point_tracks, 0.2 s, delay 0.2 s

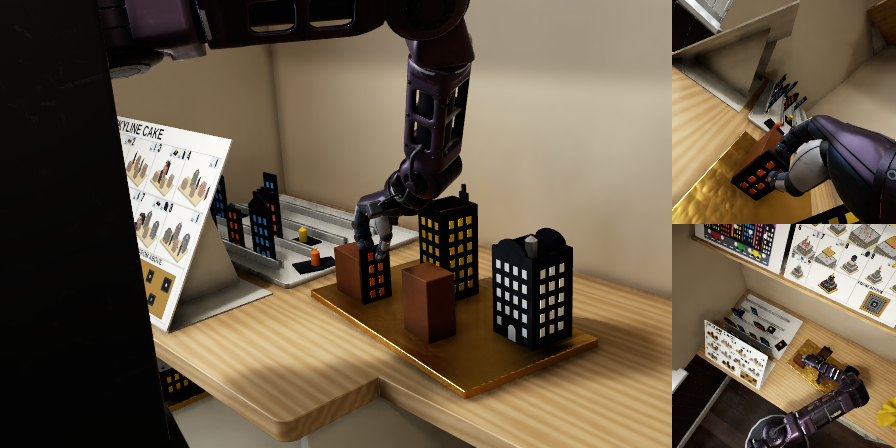R 55 35 1137, -5 85 52, -49 -48 73, 24, tips 12 21 104, 20 58 105, 5 58 105, -8 34 55, -18 33 49. Base. Camera 486, -8 -95 -31
0: (377.7, 175.5, 1.074)
1: (379.6, 254.2, 1.121)
2: (364.1, 239.6, 1.152)
3: (0.012, 0.021, 0.104)
4: (0.020, 0.058, 0.105)
5: (0.005, 0.058, 0.105)
6: (-0.008, 0.034, 0.055)
7: (-0.018, 0.033, 0.049)
base: (0.000, 0.000, 0.000)

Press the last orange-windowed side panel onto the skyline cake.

0: (376.7, 163.3, 1.069)
1: (377.9, 242.3, 1.117)
2: (363.8, 229.2, 1.146)
3: (0.013, 0.025, 0.104)
4: (0.020, 0.056, 0.105)
5: (0.005, 0.055, 0.104)
6: (-0.008, 0.034, 0.054)
